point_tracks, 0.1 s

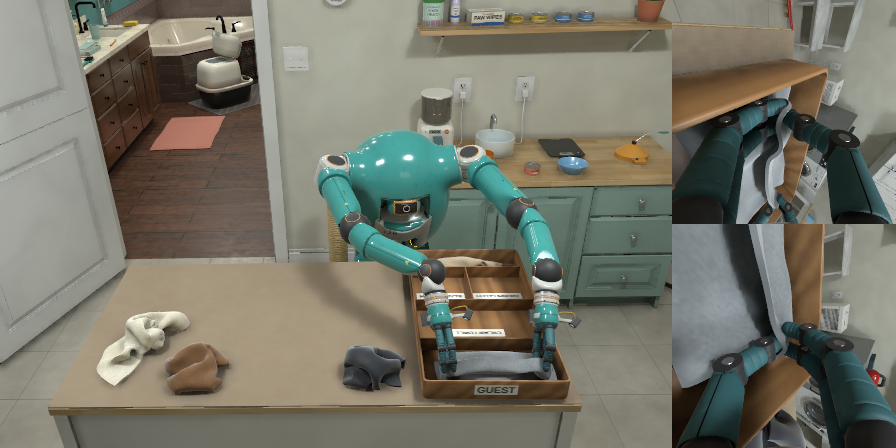R 270 342 1484, 11 93 -34, -6 -34 -94, 0, tips 0 -7 146, 12 6 147, -12 3 146. L 501 340 1473, -13 93 -33, -4 -34 -94, 0, tips 0 6 143, 12 -6 145, -12 -6 145. Base. Camera 1878, -3 -87 -48
0: (438.4, 315.8, 1.525)
1: (446.4, 365.2, 1.493)
2: (447.3, 364.2, 1.474)
3: (0.000, -0.007, 0.146)
4: (0.012, 0.006, 0.147)
5: (-0.012, 0.003, 0.146)
10: (545.2, 315.6, 1.512)
11: (545.4, 364.4, 1.463)
12: (543.0, 365.4, 1.482)
13: (0.000, 0.006, 0.143)
14: (0.012, -0.006, 0.145)
15: (-0.012, -0.006, 0.145)
base: (0.000, 0.000, 0.000)

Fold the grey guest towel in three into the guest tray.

0: (437.3, 316.5, 1.523)
1: (445.5, 365.9, 1.489)
2: (446.5, 364.7, 1.471)
3: (0.000, 0.019, 0.130)
4: (0.012, -0.015, 0.136)
5: (-0.012, -0.015, 0.137)
10: (545.1, 316.4, 1.512)
11: (545.6, 364.9, 1.460)
12: (543.3, 366.1, 1.479)
13: (0.000, -0.012, 0.133)
14: (0.012, 0.009, 0.138)
15: (-0.012, 0.007, 0.138)
